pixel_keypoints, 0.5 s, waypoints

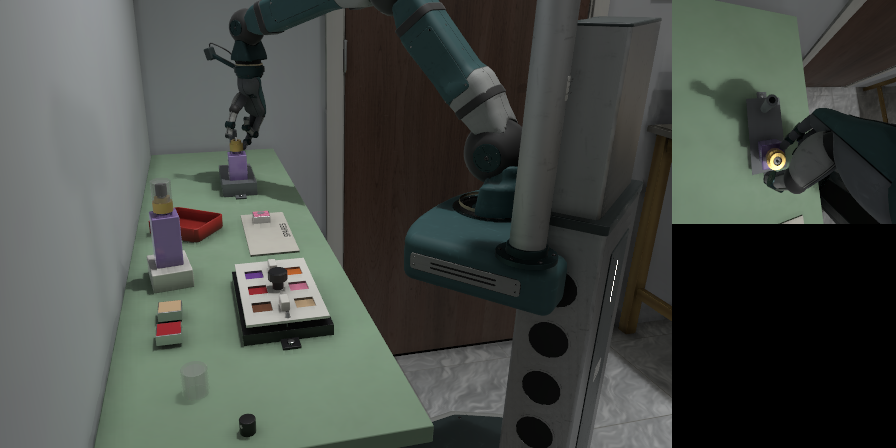R -219 -190 1317, -34 92 -18, 45 32 83, 24, tips 15 19 124, 15 74 125, 6 43 73. Camera 1218, 0 -93 -36

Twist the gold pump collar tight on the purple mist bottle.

R388296492401369501395377497t500500500i501500500m500500500
